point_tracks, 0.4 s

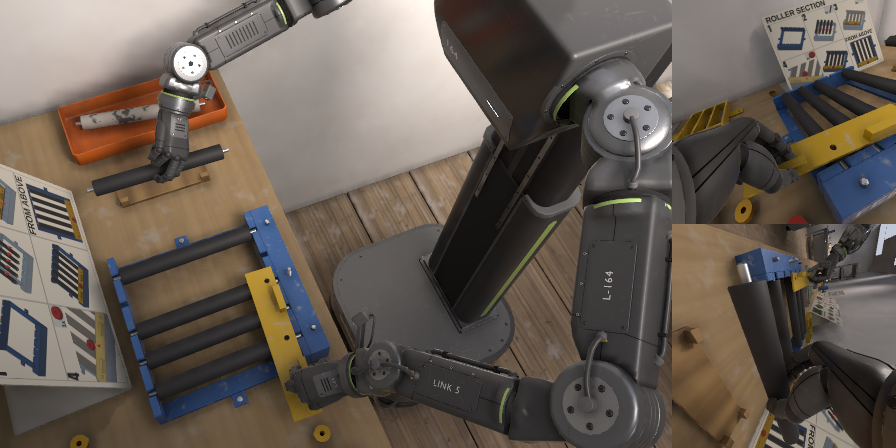R -328 -102 1178, -63 57 52, 40 82 -41, 24, tips 13 21 104, 20 58 105, 5 58 105, -8 33 49, -18 33 44. L -50 238 1032, -23 10 97, 91 -33 25, 7, tips 13 -28 104, 20 -47 106, 5 -49 105, -8 -36 47, -19 -35 42. Base. Camera 1905, 7 -48 -88
0: (191.0, 125.3, 1.115)
1: (154.1, 158.3, 1.187)
2: (160.9, 177.0, 1.169)
3: (0.013, 0.021, 0.104)
4: (0.020, 0.058, 0.105)
5: (0.005, 0.058, 0.105)
6: (-0.008, 0.033, 0.049)
7: (-0.018, 0.033, 0.044)
10: (319.1, 380.5, 0.916)
11: (311.8, 367.1, 1.036)
12: (296.2, 373.8, 1.029)
13: (0.013, -0.028, 0.104)
14: (0.020, -0.047, 0.106)
15: (0.005, -0.049, 0.105)
16: (-0.008, -0.036, 0.047)
17: (-0.019, -0.035, 0.042)
base: (0.000, 0.000, 0.000)

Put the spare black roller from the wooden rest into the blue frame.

0: (208.1, 172.2, 1.065)
1: (169.7, 207.4, 1.133)
2: (174.6, 220.8, 1.121)
3: (0.015, 0.041, 0.098)
4: (0.019, 0.048, 0.103)
5: (0.004, 0.048, 0.102)
6: (-0.009, 0.035, 0.047)
7: (-0.018, 0.035, 0.043)
10: (319.1, 380.8, 0.916)
11: (309.8, 368.2, 1.034)
12: (298.4, 373.1, 1.029)
13: (0.015, -0.041, 0.100)
14: (0.017, -0.037, 0.102)
15: (0.005, -0.046, 0.104)
17: (-0.018, -0.034, 0.043)
